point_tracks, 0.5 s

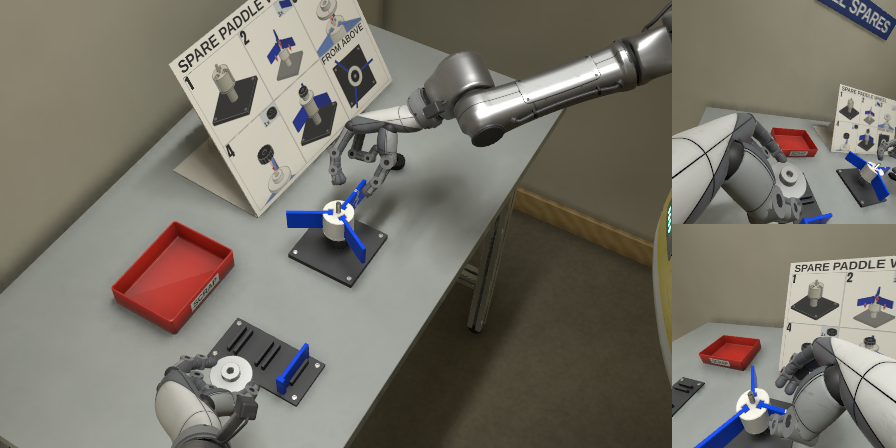R 29 -66 1393, -31 91 28, -86 -40 33, 34, tips 15 26 134, 25 76 135, 7 75 135, -11 44 71. L -134 188 1099, 42 -13 90, 85 40 -34, 31, tips 13 -17 134, 16 -81 135, 7 -49 67, -12 -46 60. Camera 1151, 0 -63 -77
0: (377.9, 109.2, 1.360)
1: (367.8, 187.5, 1.384)
2: (338.5, 174.5, 1.402)
3: (0.015, 0.026, 0.134)
4: (0.025, 0.076, 0.135)
5: (0.007, 0.075, 0.135)
6: (-0.011, 0.044, 0.071)
10: (171.0, 404.2, 0.991)
11: (244.1, 383.2, 1.090)
12: (210.6, 364.4, 1.107)
13: (0.013, -0.017, 0.134)
14: (0.016, -0.081, 0.135)
15: (0.007, -0.049, 0.067)
16: (-0.012, -0.046, 0.060)

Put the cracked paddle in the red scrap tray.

0: (378.1, 119.4, 1.378)
1: (362.5, 194.2, 1.405)
2: (343.2, 185.4, 1.417)
3: (0.016, 0.034, 0.134)
4: (0.025, 0.066, 0.135)
5: (0.007, 0.065, 0.135)
10: (171.1, 403.9, 0.991)
11: (239.0, 380.1, 1.093)
12: (215.7, 367.0, 1.105)
13: (0.013, -0.035, 0.131)
14: (0.019, -0.063, 0.131)
15: (0.007, -0.049, 0.068)
16: (-0.011, -0.046, 0.060)
